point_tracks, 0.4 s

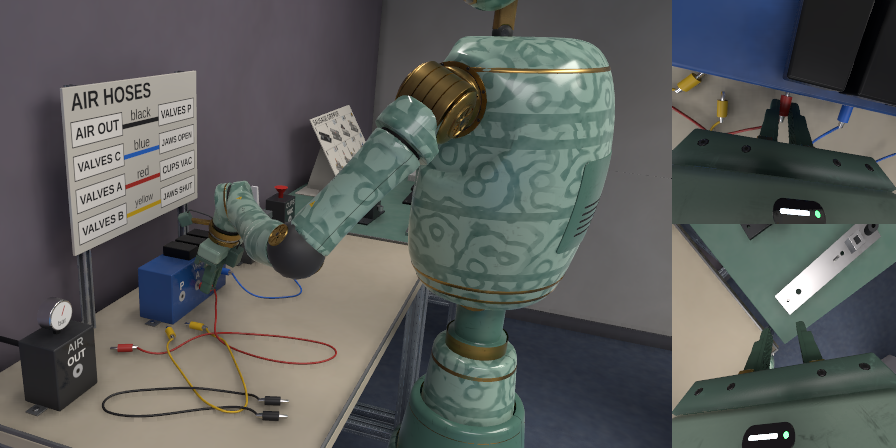R 264 -89 1774, -22 78 59, 70 -29 65, 34. L -268 128 1328, -34 82 46, 33 -36 88, 14. Base. Camera 625, 6 -94 -32
0: (442.4, 155.5, 1.703)
1: (423.0, 194.0, 1.756)
2: (434.5, 189.0, 1.791)
10: (222.3, 237.6, 1.273)
11: (211.7, 280.3, 1.343)
12: (203.7, 287.3, 1.314)
base: (0.000, 0.000, 0.000)

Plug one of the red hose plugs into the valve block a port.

0: (442.2, 155.5, 1.703)
1: (422.8, 194.0, 1.756)
2: (434.4, 189.0, 1.791)
10: (216.4, 236.5, 1.277)
11: (204.5, 280.4, 1.342)
12: (199.6, 284.6, 1.324)
